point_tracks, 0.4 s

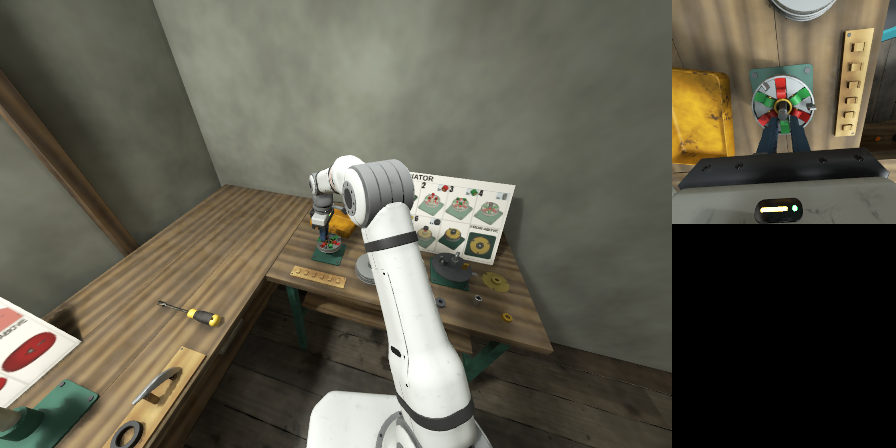R -44 44 852, 0 77 63, -29 61 -74, 17. Base. Camera 662, 0 -77 -63
0: (322.2, 208.8, 0.775)
1: (325.0, 231.4, 0.865)
2: (321.9, 237.7, 0.838)
base: (0.000, 0.000, 0.000)

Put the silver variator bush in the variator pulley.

0: (322.9, 198.3, 0.746)
1: (326.2, 221.4, 0.842)
2: (322.0, 230.6, 0.802)
